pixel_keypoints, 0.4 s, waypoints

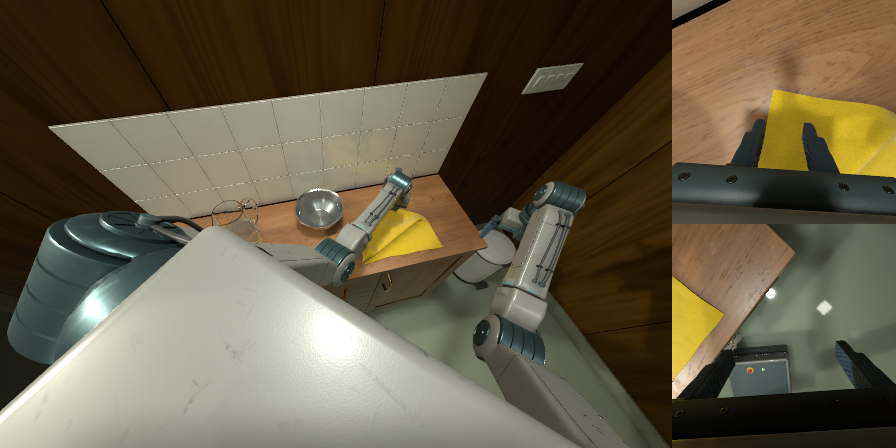R 522 58 698, 0 56 83, 85 43 -29, 110. L 226 -70 940, 8 30 95, 96 24 -16, 40. Camera 1594, 0 -56 -83

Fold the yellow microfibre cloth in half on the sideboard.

R693493499 L557455512560474512545470511
